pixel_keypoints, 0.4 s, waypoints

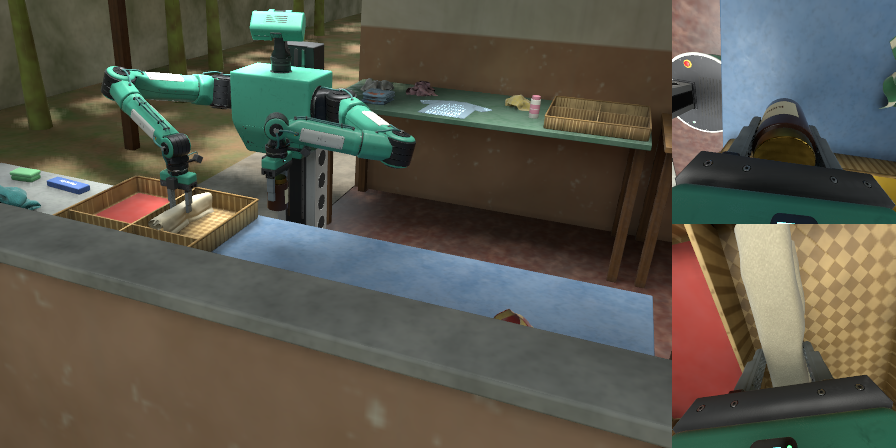R -506 -55 2113, -2 91 41, 92 18 -35, 51. L -179 -95 1977, -2 91 41, -40 37 -84, 64. Base. Camera 903, 2 -91 -41

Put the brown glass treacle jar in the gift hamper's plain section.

R347429500342478499357483501 L440395500435458502446446498 B500500500
